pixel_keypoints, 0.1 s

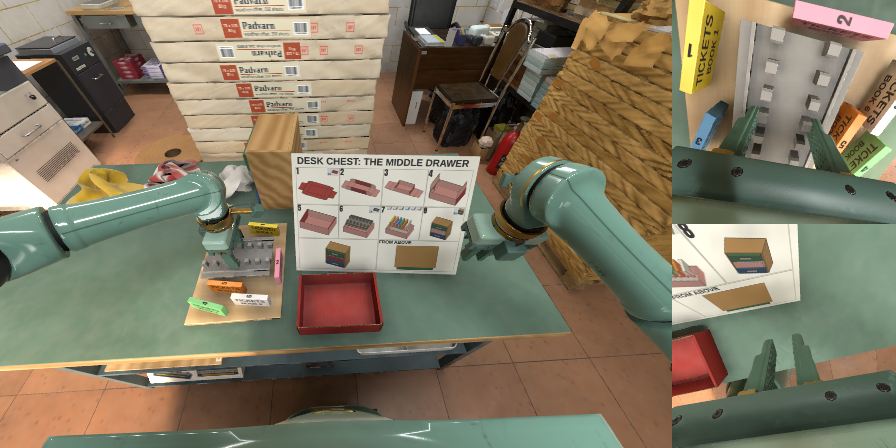R 279 61 500, -2 50 87, 100 0 2, 20. L -253 73 628, 1 64 77, 6 77 -64, 57. Base. Head -2 50. Camera 589, 0 -64 -77

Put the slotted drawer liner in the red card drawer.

R673500499 L380483429395551442401516438 B500500500
